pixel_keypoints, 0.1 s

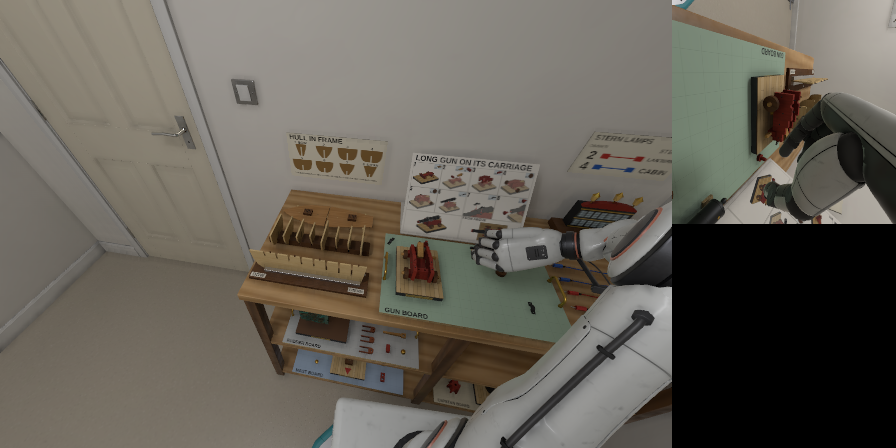R 444 78 803, -11 -7 99, -96 25 -9, 25, tips 21 34 176, 22 99 177, 9 62 105, -14 57 94, -31 55 84. Base. Camera 1538, 0 -72 -70

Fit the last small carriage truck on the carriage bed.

R687565492672543486652545497t501500500i500500500m500500500r500500499l501500500 B500500500
